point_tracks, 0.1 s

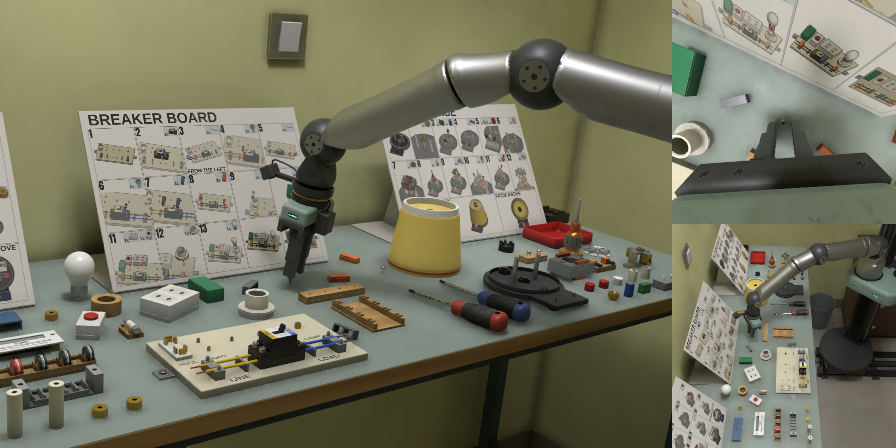R -70 74 1462, -23 92 31, 40 -21 89, 21. Camera 500, 9 -96 -27
0: (308.8, 200.6, 1.424)
1: (288.0, 269.7, 1.444)
2: (298.7, 263.6, 1.480)

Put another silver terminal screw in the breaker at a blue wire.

0: (308.0, 203.1, 1.424)
1: (288.1, 271.7, 1.447)
2: (297.3, 266.4, 1.478)
